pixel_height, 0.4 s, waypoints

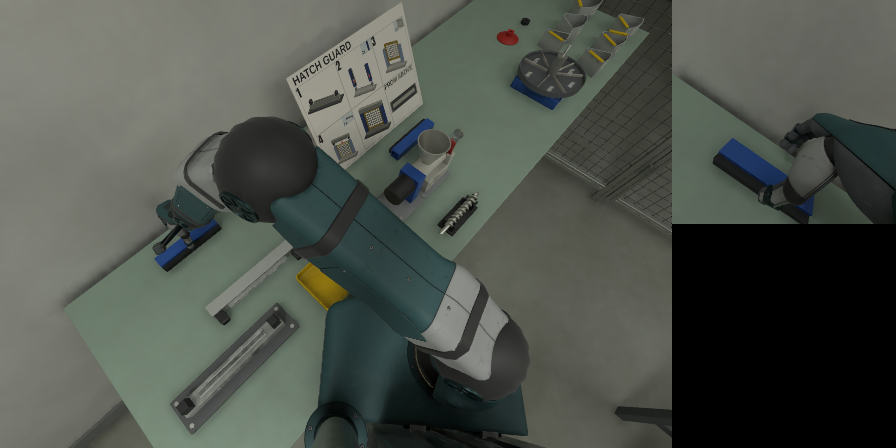R -381 732 337, -14 98 -14, -71 0 70, 64, tips 15 7 125, 21 86 126, 4 87 126. Base. Camera 800, 0 90 44, 100 0 0

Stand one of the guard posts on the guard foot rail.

R188242020t500500500i500500500m500500500
